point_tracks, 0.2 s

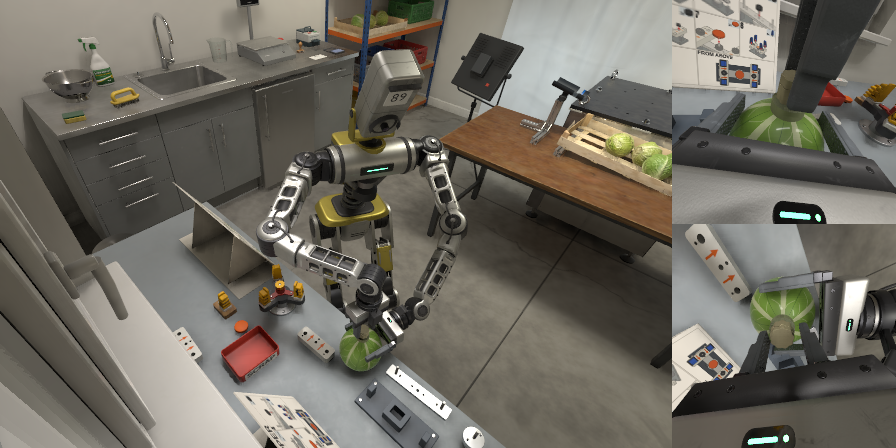R 80 295 1025, -3 76 64, 83 -34 44, 42. L 66 340 1053, -87 39 -29, -48 -58 65, 102. Base. Camera 1041, 4 -76 -65
0: (367.2, 301.2, 0.948)
1: (354.4, 333.1, 1.011)
2: (372.0, 322.8, 1.039)
10: (392.1, 321.2, 1.088)
11: (347.1, 324.6, 1.092)
12: (369.3, 358.4, 1.013)
base: (0.000, 0.000, 0.000)

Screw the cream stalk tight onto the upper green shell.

0: (367.4, 302.1, 0.947)
1: (359.8, 330.1, 1.021)
2: (366.8, 327.0, 1.029)
10: (391.8, 322.6, 1.094)
11: (347.4, 327.1, 1.100)
12: (369.1, 359.9, 1.022)
